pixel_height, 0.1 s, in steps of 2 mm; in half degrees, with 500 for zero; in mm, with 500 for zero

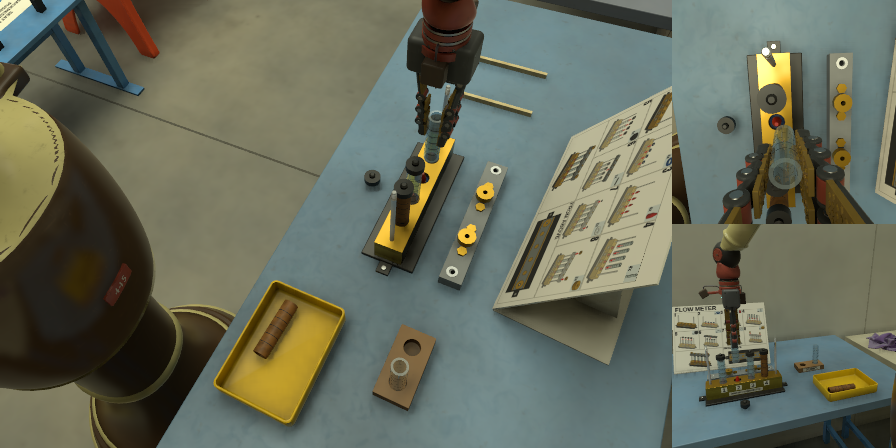R 116 647 567, 1 100 0, 90 -1 -44, 23. Camera 1668, -6 86 52, 100 7 0

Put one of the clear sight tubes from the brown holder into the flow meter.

R428123510500500501494
